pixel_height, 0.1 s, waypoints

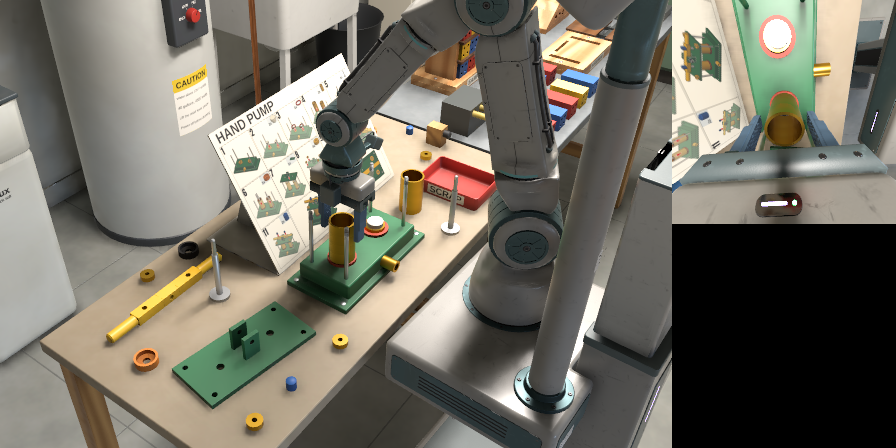R 11 845 1078, 0 100 0, 80 0 -60, 65. Base. Camera 965, 0 61 79, 100 0 0

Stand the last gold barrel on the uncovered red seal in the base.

R341218139501500501500 B500500501
